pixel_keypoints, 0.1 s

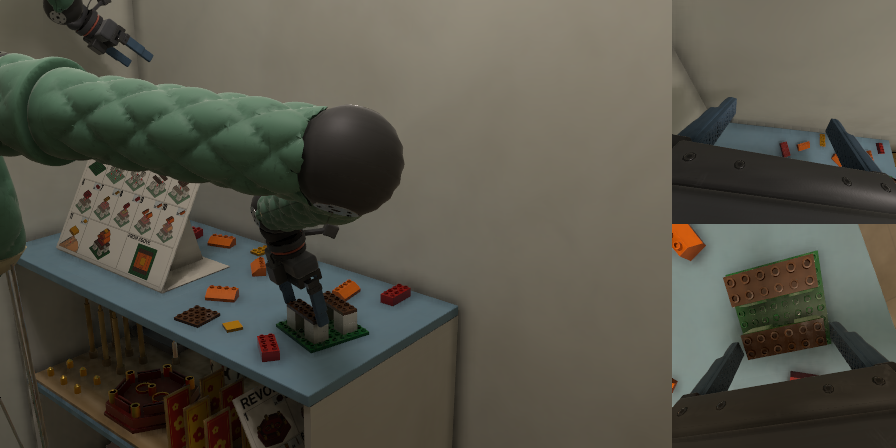R -57 153 1365, 22 87 44, 55 26 -79, 106. L -496 -411 1849, 65 46 60, 65 6 -76, 110. Base. Camera 643, -1 -95 -32

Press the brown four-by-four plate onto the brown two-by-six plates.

R453531497 L260208500
